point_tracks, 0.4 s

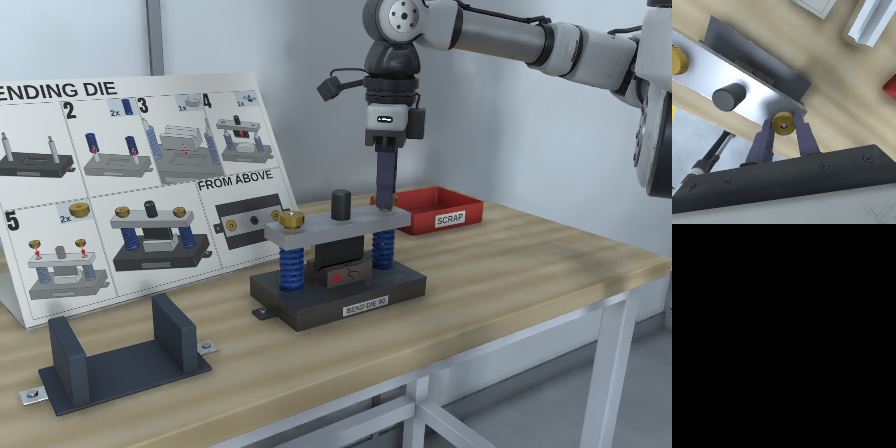R 66 -39 815, -2 95 31, 18 -30 94, 28. Base. Camera 1061, 2 -95 -31
0: (389.2, 101.4, 0.779)
1: (383.0, 197.9, 0.793)
2: (386.9, 188.6, 0.838)
base: (0.000, 0.000, 0.000)

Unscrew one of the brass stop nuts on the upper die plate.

0: (389.2, 101.4, 0.778)
1: (384.3, 199.1, 0.788)
2: (385.5, 187.7, 0.843)
